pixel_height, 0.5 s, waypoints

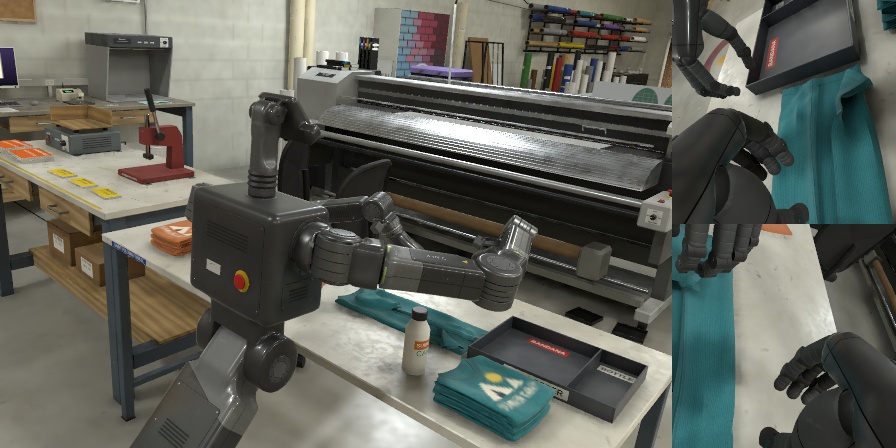R 434 650 1497, 0 100 0, -34 0 94, 35, tips 15 22 124, 21 72 125, 4 72 125, -12 73 122, -27 75 109. L 239 653 1531, 0 100 0, -97 0 26, 35, tips 15 -21 124, 21 -72 125, 4 -72 125, -12 -73 122, -28 -75 109. Base. Camera 778, 2 31 95, 100 -6 0

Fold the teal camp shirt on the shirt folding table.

R476307077499461500501t500500500i500500500m500500500r500500500l500500500 L449318077500546500499t500500500i500500500m500501500r500500500l500500500 B500500500
